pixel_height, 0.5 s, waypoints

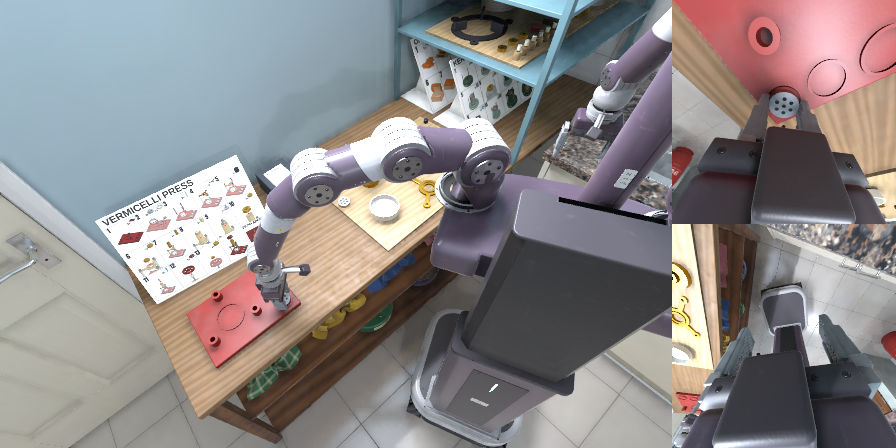R 560 704 708, 0 100 0, 91 0 -42, 94. L -260 911 443, -1 100 0, 4 0 100, 41. Base. Camera 948, -9 79 60, 99 12 0

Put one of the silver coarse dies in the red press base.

R578154244 L282297035500500500512 B500500500
